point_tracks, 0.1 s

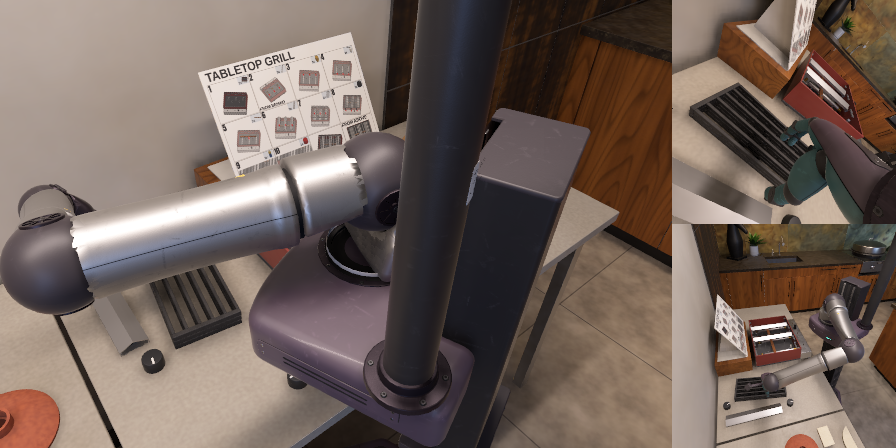R -375 86 1010, 0 78 63, 80 -38 47, 74, tips 14 3 124, 24 91 125, 6 91 126, -10 40 66, -21 39 60. Base. Camera 833, 1 -77 -64
0: (126.8, 219.1, 0.934)
1: (118.7, 277.5, 0.988)
2: (165.3, 257.2, 1.032)
3: (0.014, 0.003, 0.124)
4: (0.024, 0.091, 0.125)
5: (0.006, 0.091, 0.126)
6: (-0.010, 0.040, 0.066)
7: (-0.021, 0.039, 0.060)
base: (0.000, 0.000, 0.000)

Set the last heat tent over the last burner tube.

0: (105.0, 225.8, 0.952)
1: (97.8, 282.8, 1.005)
2: (144.6, 262.7, 1.050)
3: (0.015, 0.003, 0.124)
